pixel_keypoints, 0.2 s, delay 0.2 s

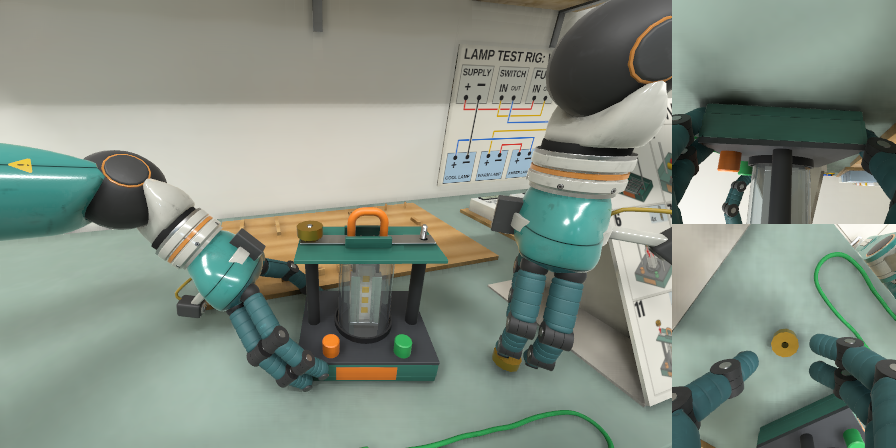R 186 106 272, 0 92 40, -48 35 -81, 38, tips 0 -28 145, 12 27 147, -12 27 147. L -28 117 313, 72 63 28, 0 -40 91, 103, tips 0 60 146, 12 -60 147, -12 -60 147. Base. Head -16 24. Camera 1078, 0 -91 -41

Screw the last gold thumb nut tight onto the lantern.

R717501506676631514681694503t500500500i500500500m500501500 L390557503478602487470707533t500463499i500532500m500532500 E500500
